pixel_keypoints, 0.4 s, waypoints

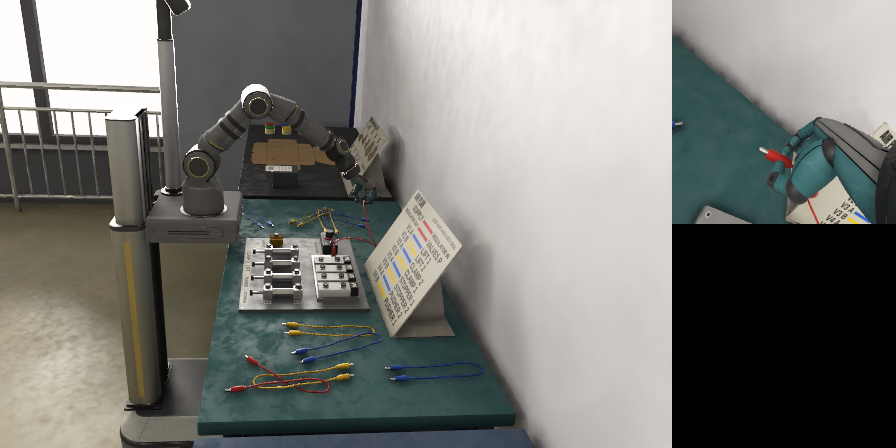R 100 -64 1936, -5 93 35, 99 9 -9, 1, tips 15 29 90, 16 46 91, 6 38 53. Base. Camera 832, 6 -92 -39

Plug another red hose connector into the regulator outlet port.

R513420496510472463514473464t502518488i504483487m500500500 B500500500
